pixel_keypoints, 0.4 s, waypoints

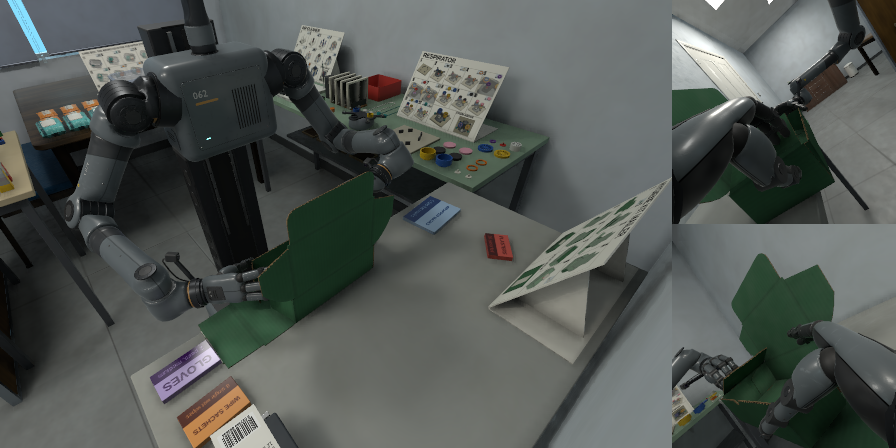R -167 95 807, 68 -35 64, 71 11 -70, 96, tips 13 -13 121, 31 124 114, 6 129 119, -22 142 100. L 14 -21 935, -39 89 23, 65 9 76, 43, tips 17 -17 124, 26 -77 124, 6 -76 124, -15 -77 121. Base. Camera 1458, -4 -78 -62

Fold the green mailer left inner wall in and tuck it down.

R380596500414553500442568500t500498499i500501500r500500500 L522426501511489498498486505t499500500i500500500m500502501r500500500 B500500500
